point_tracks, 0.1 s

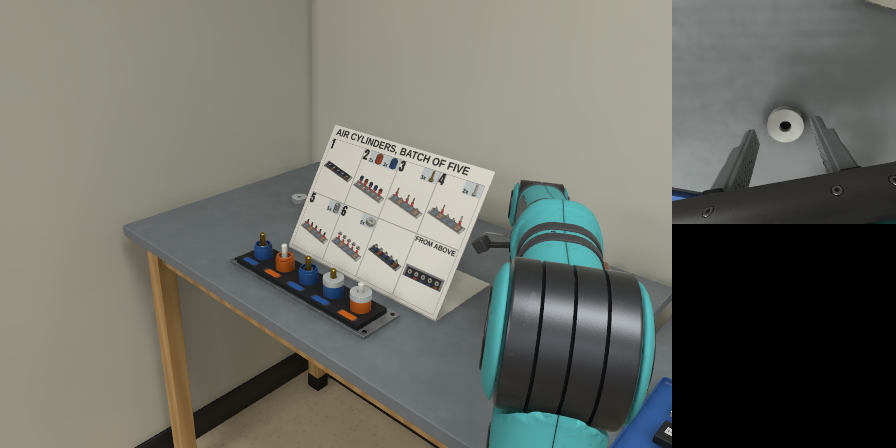R 327 174 1087, -2 90 43, 30 -41 86, 56. Base. Camera 664, 1 -90 -43
0: (527.4, 261.6, 1.035)
1: (516.2, 331.9, 1.054)
2: (518.1, 308.9, 1.119)
base: (0.000, 0.000, 0.000)

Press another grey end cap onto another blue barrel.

0: (527.6, 262.2, 1.036)
1: (516.4, 332.4, 1.055)
2: (518.3, 309.4, 1.120)
